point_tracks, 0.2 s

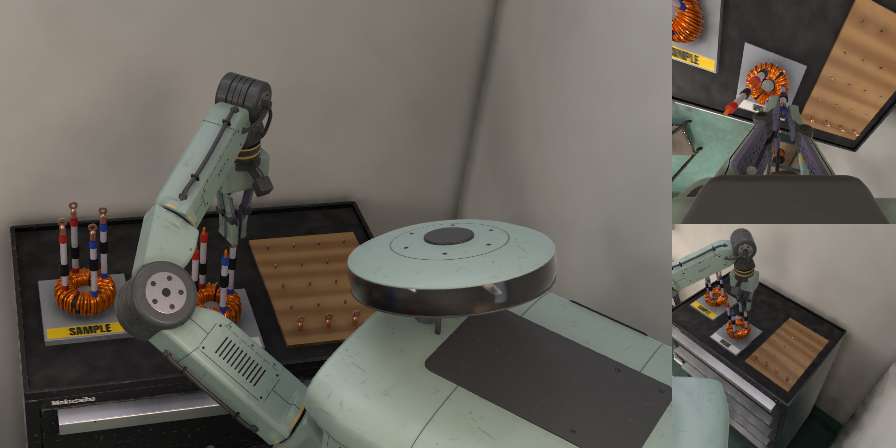R -168 8 1857, -10 82 57, 82 -26 52, 10. Base. Camera 1244, 10 -82 -56
0: (237.9, 166.4, 1.789)
1: (226.1, 230.0, 1.850)
2: (241.5, 225.4, 1.865)
base: (0.000, 0.000, 0.000)

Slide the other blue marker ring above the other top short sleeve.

0: (237.3, 172.0, 1.796)
1: (228.3, 234.6, 1.858)
2: (238.7, 231.5, 1.869)
